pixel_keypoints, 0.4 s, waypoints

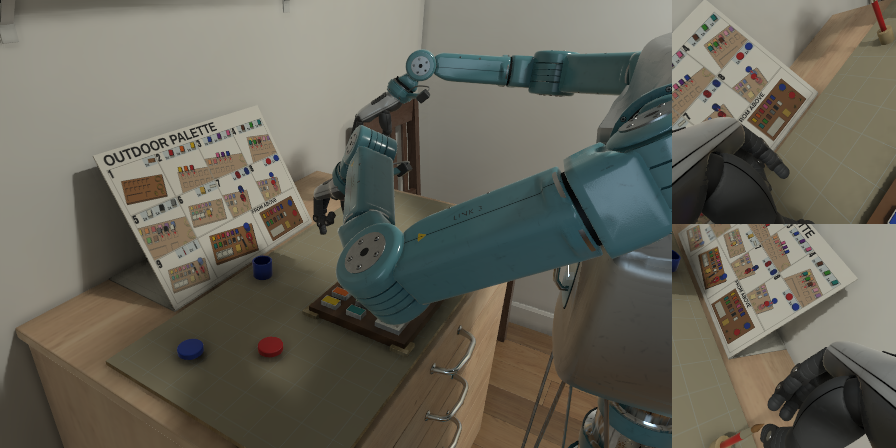R 85 -178 1218, 0 89 45, -100 -3 5, 13, tips 16 33 123, 23 61 125, 6 62 124. L -4 19 980, 0 89 45, 67 33 -66, 31, tips 15 -15 124, 16 -79 126, 6 -43 74. Base. Camera 554, 0 -89 -45

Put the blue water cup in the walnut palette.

R536313500543388500525388500t500495501i501504501m500502501 L420449494432543494416529494t500500500i500499500m500500500
